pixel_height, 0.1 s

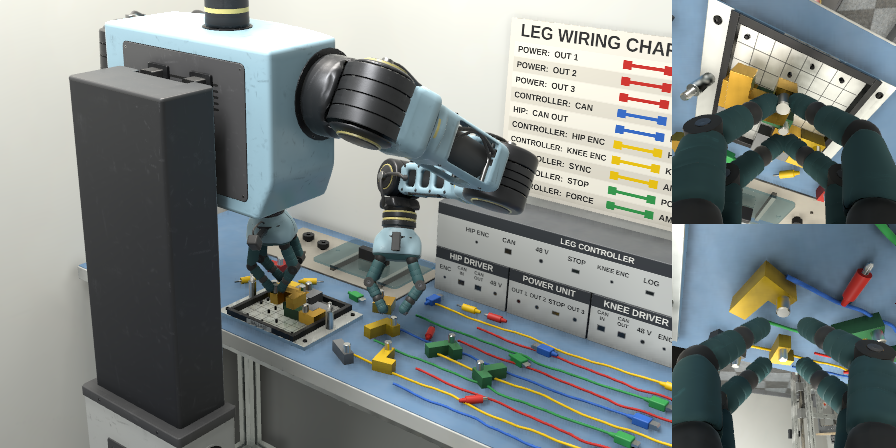R 105 725 1463, -6 88 -46, 99 0 -14, 19, tips 18 -18 131, 19 18 131, -19 18 131, -19 -18 131. L -94 704 1518, 11 99 5, -95 9 30, 5, tips 19 10 130, 19 -11 131, -19 -5 129, -19 5 129. Base. Camera 787, 0 37 93, 100 -1 0

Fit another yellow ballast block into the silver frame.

R392308057500500500499t500501499i500500500m500501500r500502499 L278279083500503501495t500479489i500533478m500528480r500472480 B500500500
